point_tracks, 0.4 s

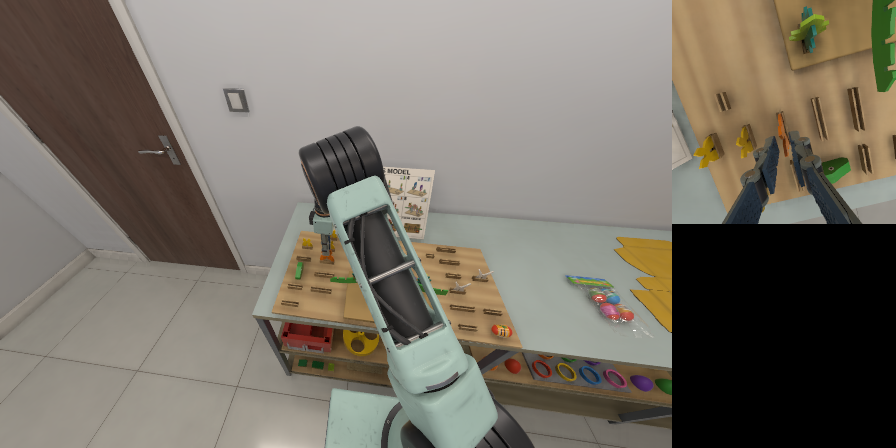R -35 90 834, 0 72 69, -14 68 -72, 18. Base. Camera 735, 0 -73 -68
0: (324.5, 224.0, 0.752)
1: (326.4, 243.5, 0.848)
2: (324.6, 251.2, 0.821)
base: (0.000, 0.000, 0.000)

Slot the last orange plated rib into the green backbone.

0: (324.5, 224.0, 0.752)
1: (326.0, 245.3, 0.842)
2: (325.0, 249.3, 0.827)
